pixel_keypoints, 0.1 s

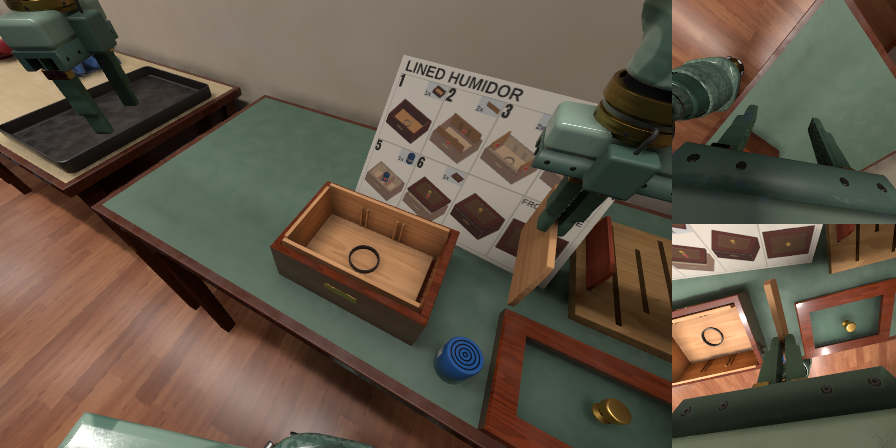R 250 -3 316, 4 65 76, 87 36 -35, 6. L -316 -163 396, 0 64 77, 0 -77 64, 66. Base. Camera 472, 0 -64 -77

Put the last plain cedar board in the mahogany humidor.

R728345529658484515675492522 L212173500 B500500500
